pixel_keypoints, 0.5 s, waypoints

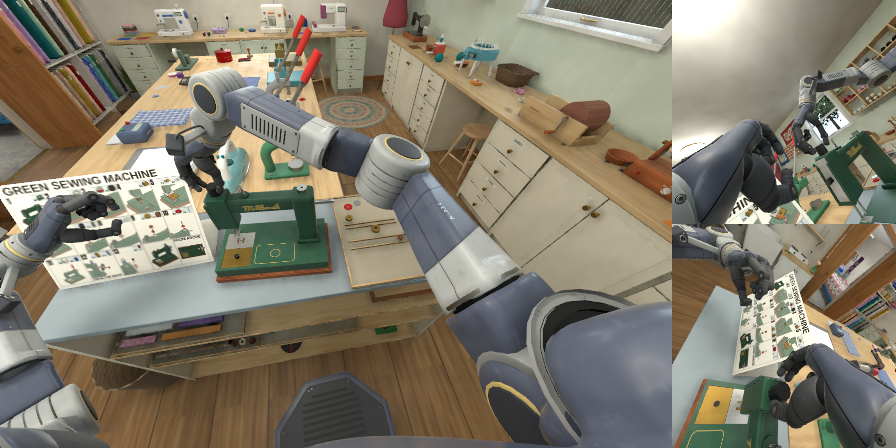R -300 -88 530, 0 64 76, -97 -20 17, 36, tips 15 21 124, 24 72 125, 6 72 125, -10 40 66, -22 39 59. L -451 -22 474, 68 -20 71, -29 81 51, 12, tips 17 -28 106, 17 -66 108, 6 -43 74, -10 -40 66, -21 -39 59. Base. Head -11 50. Camera 622, 0 -64 -77

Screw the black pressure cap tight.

R347372501383443510363444490t500501500i500500500m500500500r500500500l500500500 L195500500t500500500i500500500m500499499r500500500l500500499 B500500500
